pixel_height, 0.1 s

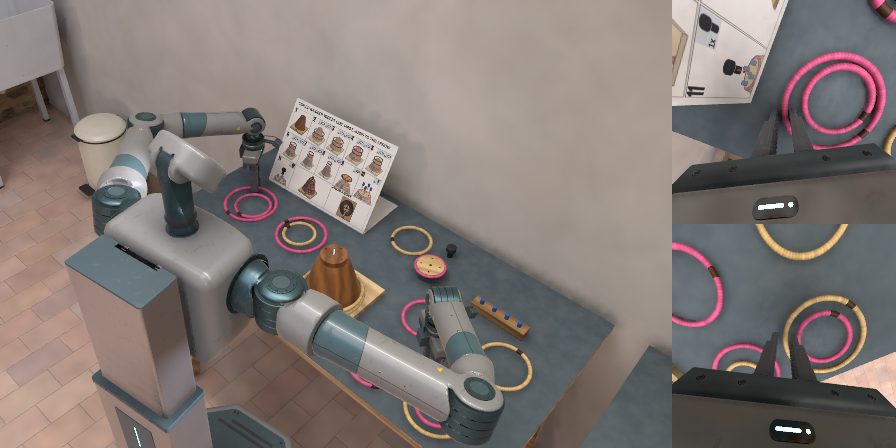R 288 1365 977, 0 100 0, 20 0 -98, 21. L -221 1397 1741, 0 100 0, -12 0 -99, 21. Base. Camera 1410, 3 67 74, 100 -4 0

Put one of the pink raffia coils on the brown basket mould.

R428369045 L255185012500500500484 B500500500
